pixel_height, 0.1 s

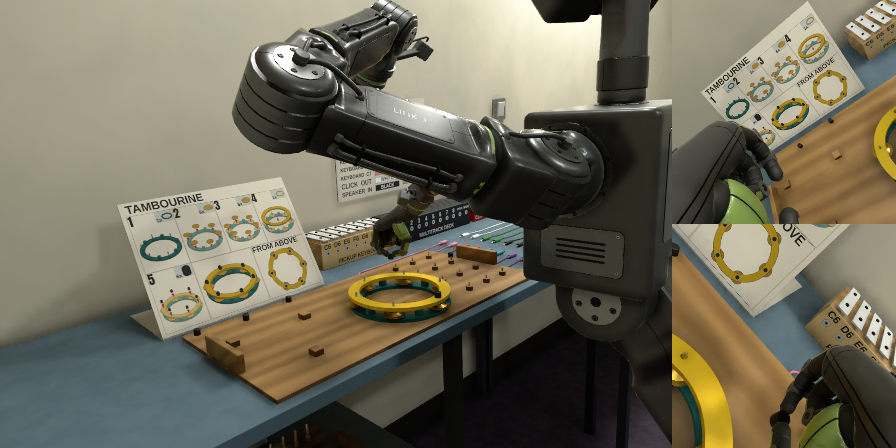R 107 371 1222, 0 100 1, -83 0 56, 2, tips 18 34 106, 19 58 108, 7 44 65, -10 40 58, -21 40 53. L 23 94 880, 0 100 0, 69 0 -73, 14, tips 18 -26 106, 17 -67 107, 6 -43 74, -10 -40 66, -21 -39 60. Base. Camera 439, -2 22 98, 100 7 0

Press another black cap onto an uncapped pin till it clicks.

R400263061499500499498t500504498i501494496m500500498r500501499l500500499 L352160345500500500501t500500500i500500500m499500500r500500500l500499500 B500500500
